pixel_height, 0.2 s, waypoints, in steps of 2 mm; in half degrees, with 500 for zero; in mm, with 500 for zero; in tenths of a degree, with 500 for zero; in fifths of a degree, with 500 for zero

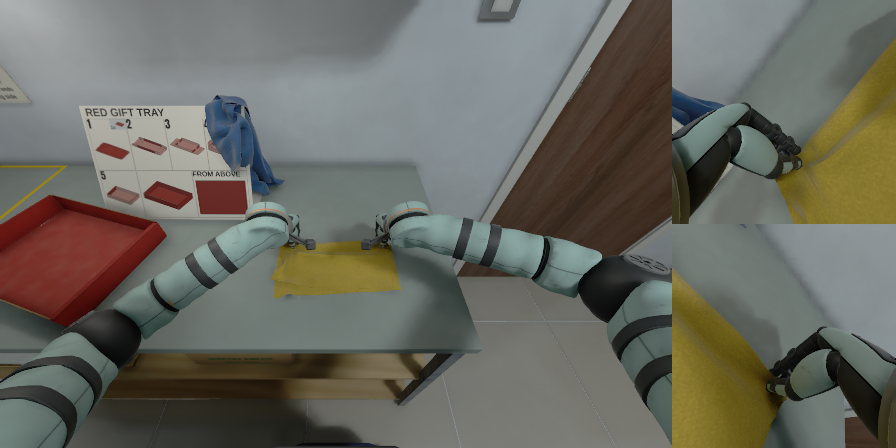R 115 512 422, 1 100 5, -8 -5 100, 0, tips 12 28 105, 19 39 104, 3 40 106. L -108 514 422, 0 100 5, -6 5 -100, 0, tips 12 -27 105, 19 -38 104, 4 -39 106. Base. Head 0 36. Camera 1315, 0 73 68, 100 0 0

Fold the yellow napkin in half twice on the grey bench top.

R380239401t501513495i498497498m501500498 L293240400t502487496i498502499m500500499 B500500500 E501501
